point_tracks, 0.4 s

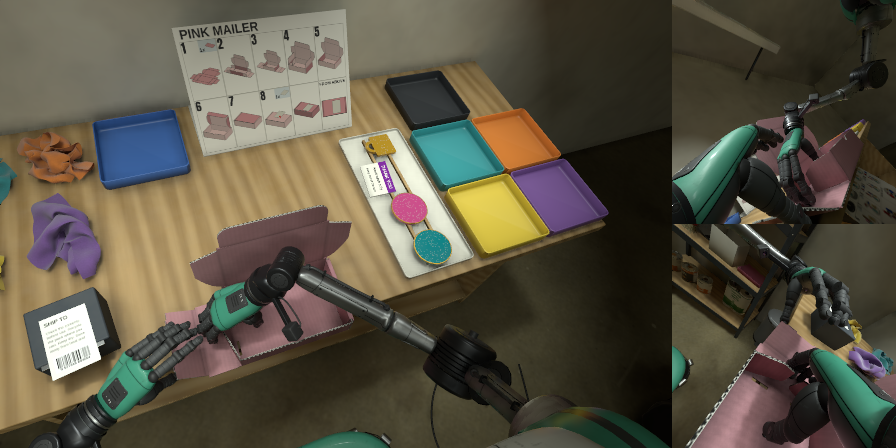R -203 213 829, -13 51 85, -93 24 -29, 72, tips 15 3 124, 21 90 125, 4 90 125, -12 91 122, -28 93 108. L -267 237 733, 56 -24 80, -45 72 53, 96, tips 16 15 122, 21 -106 124, 4 -106 125, -13 -107 122, -28 -103 103. Base. Camera 1654, 13 -52 -84
0: (229.4, 308.7, 0.728)
1: (256.7, 321.9, 0.843)
2: (211.1, 336.2, 0.816)
3: (0.015, 0.003, 0.124)
4: (0.021, 0.090, 0.125)
5: (0.004, 0.090, 0.125)
6: (-0.012, 0.091, 0.122)
7: (-0.028, 0.093, 0.108)
10: (119.0, 395.3, 0.638)
11: (176.7, 373.6, 0.764)
12: (193.3, 337.9, 0.702)
13: (0.016, 0.015, 0.122)
14: (0.021, -0.106, 0.124)
15: (0.004, -0.106, 0.125)
16: (-0.013, -0.107, 0.122)
17: (-0.028, -0.103, 0.103)
base: (0.000, 0.000, 0.000)

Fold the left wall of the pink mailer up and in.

0: (229.7, 310.4, 0.735)
1: (258.8, 322.7, 0.850)
2: (212.1, 337.8, 0.824)
3: (0.014, 0.002, 0.124)
4: (0.022, 0.091, 0.125)
5: (0.003, 0.095, 0.127)
7: (-0.028, 0.092, 0.108)
10: (119.6, 392.3, 0.634)
11: (177.6, 371.0, 0.760)
12: (194.2, 334.9, 0.699)
13: (0.015, 0.010, 0.123)
14: (0.021, -0.105, 0.124)
17: (-0.028, -0.105, 0.102)
